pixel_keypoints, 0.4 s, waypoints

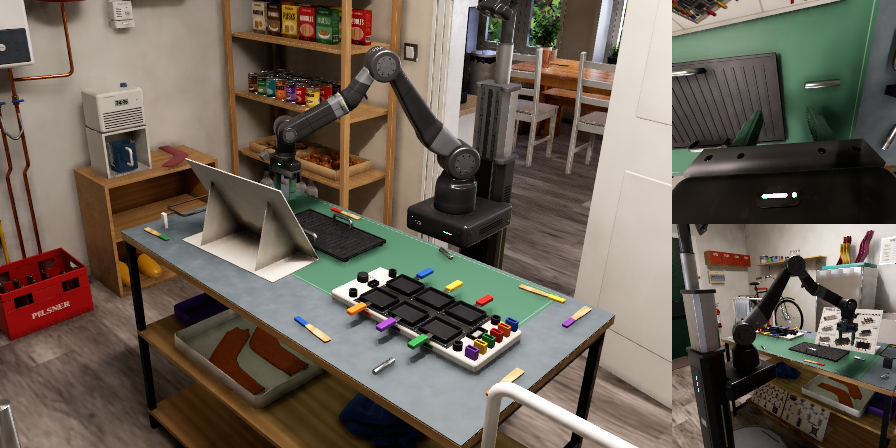R -173 -103 2153, -4 93 36, -70 -29 66, 62. Base. Camera 875, 1 -92 -40

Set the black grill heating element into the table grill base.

R426390551433443552420435551
